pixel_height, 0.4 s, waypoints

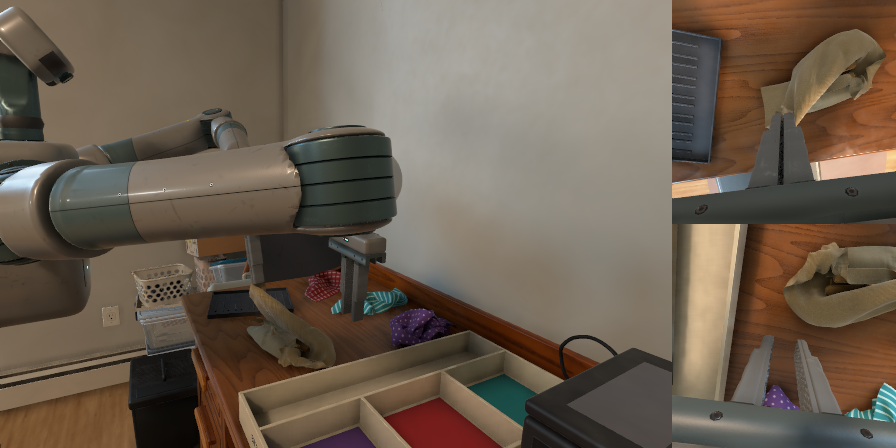R 38 312 733, -3 100 5, -53 -5 85, 26. L -175 286 852, 14 99 -8, 52 -14 -84, 2. Base. Camera 423, 0 18 98, 100 -2 0

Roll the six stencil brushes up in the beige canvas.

R351310111 L243300091499500496499
